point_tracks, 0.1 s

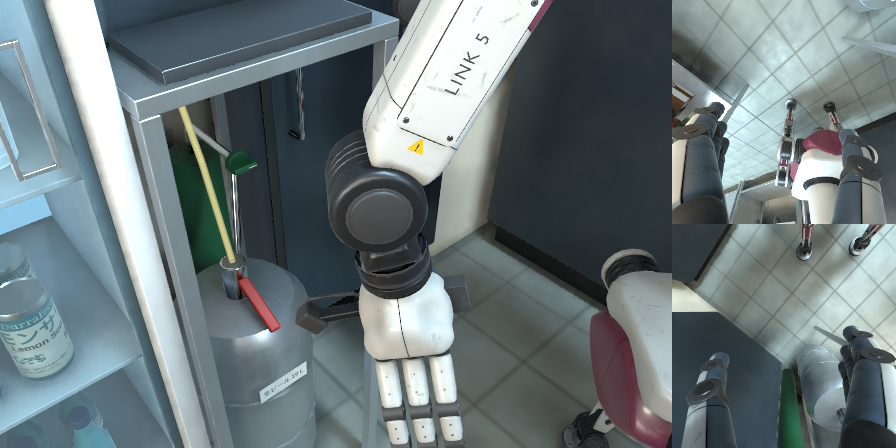R 162 -154 997, 19 78 59, -9 61 -79, 126, tips 0 -75 145, 23 74 147, 0 74 147, -23 74 147. L 89 156 560, 26 78 57, 9 -61 79, 126, tips 0 76 145, 23 -74 147, 0 -74 147, -23 -74 147. Camera 1175, -1 -79 -62
0: (421.1, 69.0, 0.926)
1: (426.9, 114.7, 1.054)
2: (430.0, 156.1, 0.940)
3: (0.000, -0.075, 0.145)
4: (0.023, 0.074, 0.147)
5: (0.000, 0.074, 0.147)
6: (-0.023, 0.074, 0.147)
10: (402.5, 296.3, 0.491)
11: (424.3, 326.4, 0.617)
12: (429.4, 452.2, 0.502)
13: (0.000, 0.076, 0.145)
14: (0.023, -0.074, 0.147)
15: (0.000, -0.074, 0.147)
16: (-0.023, -0.074, 0.147)

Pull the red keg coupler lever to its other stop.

0: (419.3, 85.3, 0.944)
1: (428.0, 127.6, 1.071)
2: (431.2, 170.2, 0.956)
10: (399.8, 319.8, 0.509)
11: (426.2, 343.3, 0.634)
12: (431.5, 469.1, 0.520)
